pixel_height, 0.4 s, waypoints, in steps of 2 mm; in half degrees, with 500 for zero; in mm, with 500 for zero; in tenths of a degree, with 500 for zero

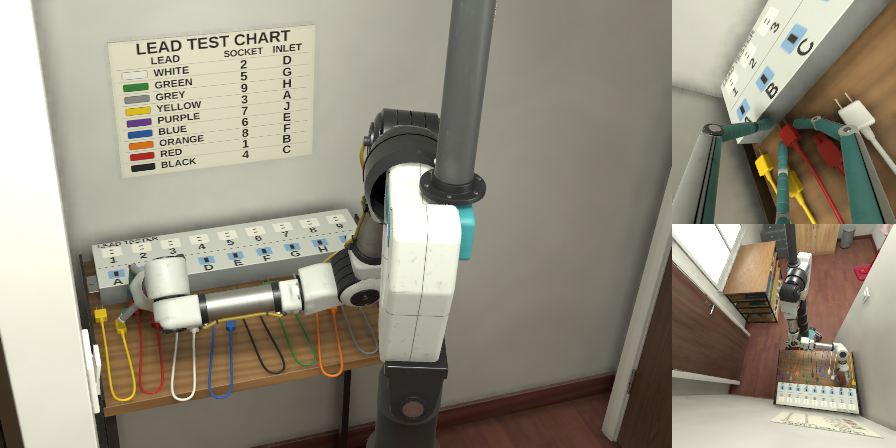R -387 1278 1586, -37 70 61, 36 71 -60, 35, tips 0 -25 199, 20 11 199, -21 10 200. Base. Camera 2116, 2 56 83, 100 -3 0

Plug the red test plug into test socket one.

R135304417500500499490t500509500i498500500m503501500 B500501500
